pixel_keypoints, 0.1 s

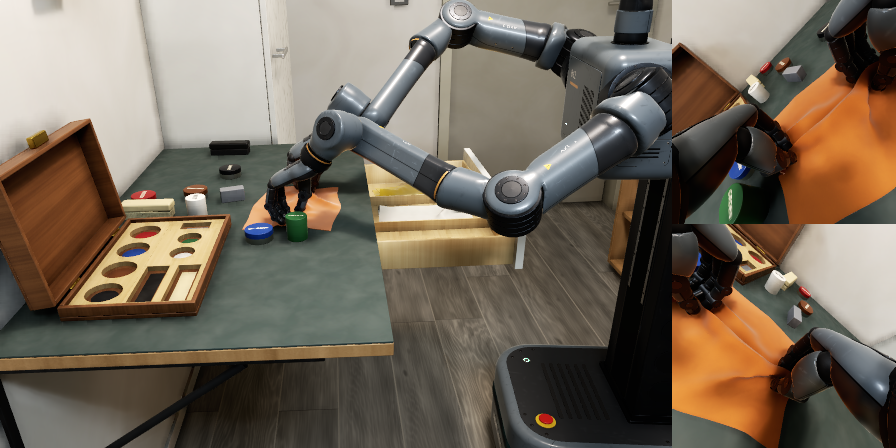R -70 -88 1360, 2 91 42, -100 2 2, 3, tips 21 35 124, 24 56 124, 6 54 123, -14 59 121. L -93 -20 1213, 1 91 42, 97 10 -24, 0, tips 22 -39 123, 24 -56 124, 6 -53 123, -14 -60 121. Base. Camera 1296, -4 -91 -41

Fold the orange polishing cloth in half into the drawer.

R466373501472445502466445501t501507498i499497500m500499500r500500500 L452406501459487501450486501t501496499i499503499m500500500r500500500
